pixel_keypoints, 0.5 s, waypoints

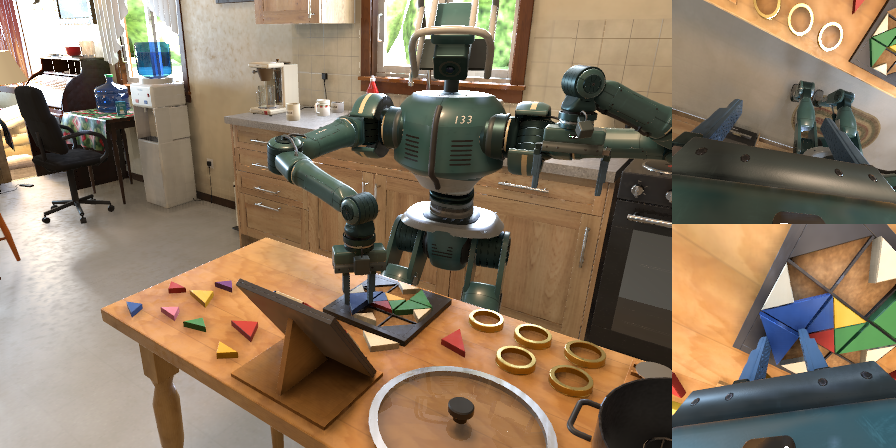R 50 162 1117, 1 93 36, 99 -5 12, 41. L 479 -80 1049, 1 93 36, -89 -16 43, 110. Base. Camera 590, -1 -93 -36

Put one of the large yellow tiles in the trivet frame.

R522533499506608499537605499 L737356500 B500500500
